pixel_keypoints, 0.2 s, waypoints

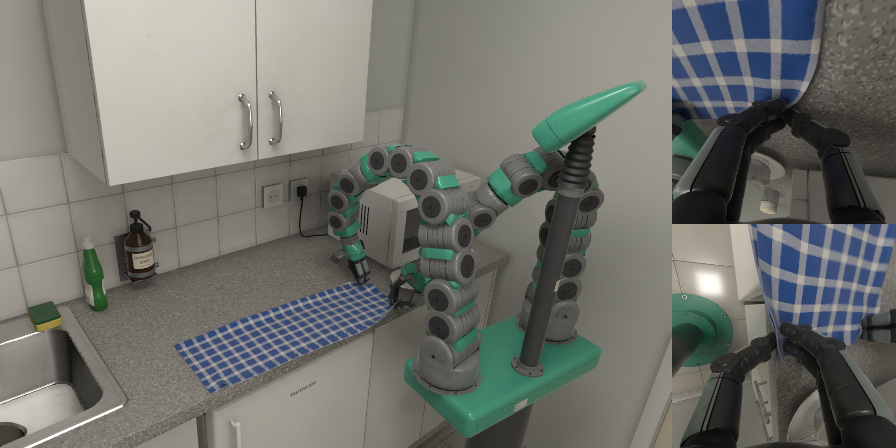R 186 239 1577, -46 73 51, -59 -68 43, 0, tips 0 -13 147, 12 3 148, -12 5 148. L 81 184 1692, 24 88 41, -50 -24 83, 0, tips 0 6 146, 12 -6 147, -12 -5 147. Camera 870, 5 -91 -40

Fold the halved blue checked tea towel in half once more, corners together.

R579570500561614499557606499t500520491i500484492m500485493 L516532497522576499525580499t500490496i500507498m500507497
